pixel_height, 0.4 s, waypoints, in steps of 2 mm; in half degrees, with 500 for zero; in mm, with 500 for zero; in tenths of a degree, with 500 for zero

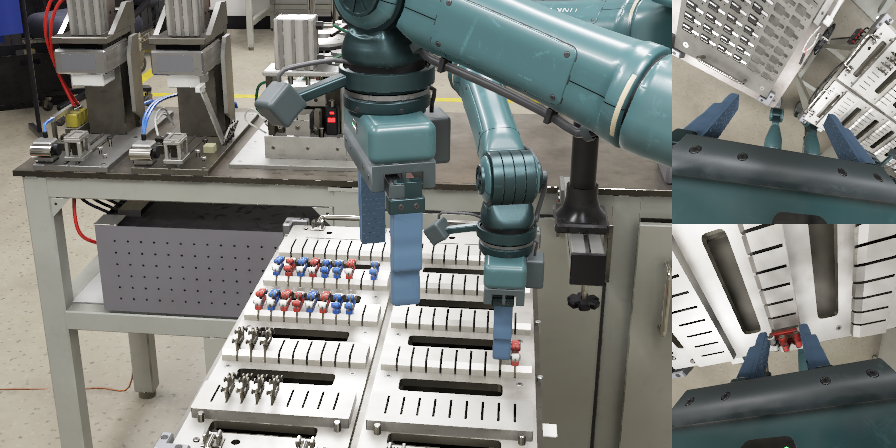R 188 591 1107, 0 100 0, 16 0 99, 39. L 33 314 730, 0 100 0, -16 0 99, 110. Base. Camera 1432, -1 37 93, 100 2 0

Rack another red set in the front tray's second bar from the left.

R499345417500500500511 B500500500
